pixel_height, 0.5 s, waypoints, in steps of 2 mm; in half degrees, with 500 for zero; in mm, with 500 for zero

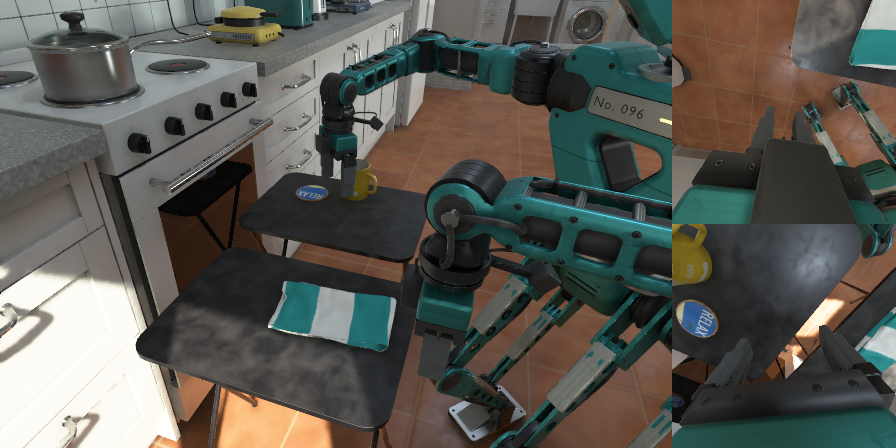R 8 438 881, 0 100 0, 43 0 -90, 94. L 120 394 338, -1 100 0, 32 0 95, 28. Camera 1160, 1 53 85, 100 -1 0

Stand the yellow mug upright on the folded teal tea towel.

R357152356500565499500 L433355383
